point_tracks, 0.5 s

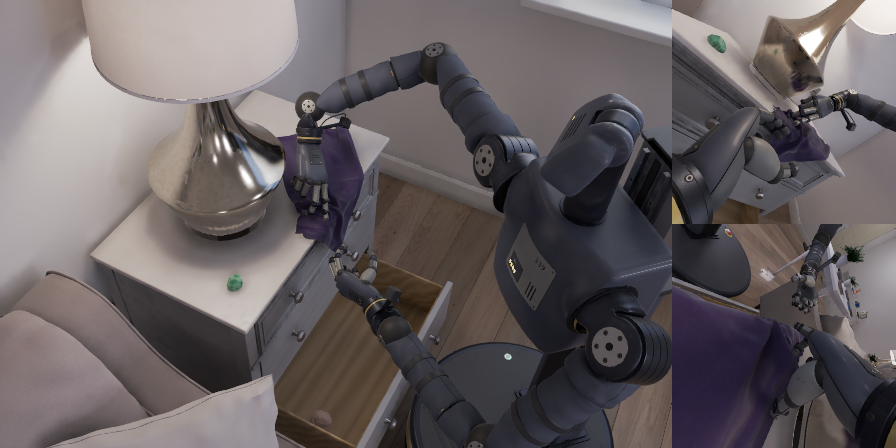R -75 -64 1731, -36 71 60, 40 70 -58, 96, tips 4 -7 123, 26 140 101, 2 95 124, -10 40 66, -22 39 59. L 48 65 1619, 13 -72 68, 99 15 -3, 44, tips 15 -17 124, 24 -77 125, 6 -76 125, -10 -41 66, -22 -39 60. Camera 2007, 1 -66 -75
0: (321.3, 159.3, 1.658)
1: (295.4, 180.9, 1.765)
2: (313.3, 213.2, 1.697)
3: (0.004, -0.007, 0.123)
4: (0.026, 0.140, 0.101)
5: (0.002, 0.095, 0.124)
6: (-0.010, 0.040, 0.066)
7: (-0.022, 0.039, 0.059)
10: (349.7, 292.8, 1.538)
11: (370.0, 253.5, 1.618)
12: (342.2, 249.2, 1.620)
13: (0.015, -0.017, 0.124)
14: (0.024, -0.077, 0.125)
15: (0.006, -0.076, 0.125)
16: (-0.010, -0.041, 0.066)
17: (-0.022, -0.039, 0.060)

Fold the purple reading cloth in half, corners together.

0: (323.8, 163.3, 1.653)
1: (297.9, 184.4, 1.760)
2: (316.1, 217.2, 1.693)
4: (0.026, 0.141, 0.101)
5: (0.004, 0.100, 0.125)
7: (-0.021, 0.039, 0.059)
10: (349.5, 292.8, 1.538)
11: (369.8, 253.6, 1.618)
12: (341.9, 249.3, 1.621)
13: (0.015, -0.016, 0.124)
15: (0.007, -0.077, 0.125)
16: (-0.010, -0.040, 0.066)
17: (-0.022, -0.039, 0.059)
